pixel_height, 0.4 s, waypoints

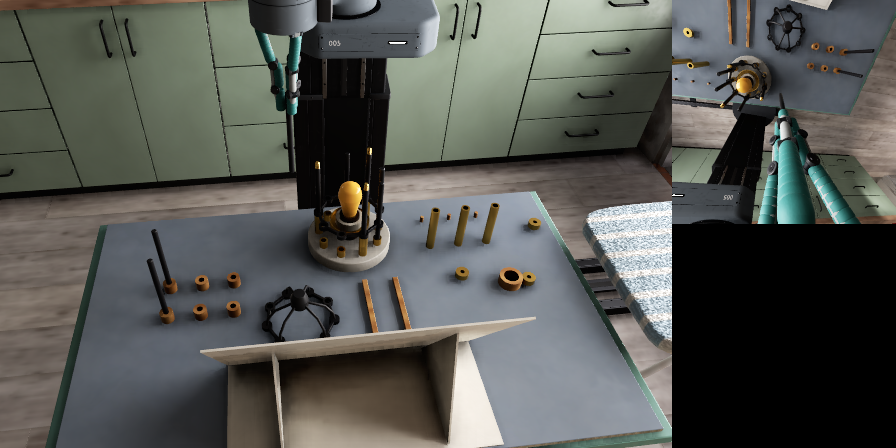R -75 510 823, 0 100 -1, -52 -1 -86, 9. Base. Camera 863, 0 69 72, 100 -1 0

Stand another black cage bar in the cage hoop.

R321079366501500500497
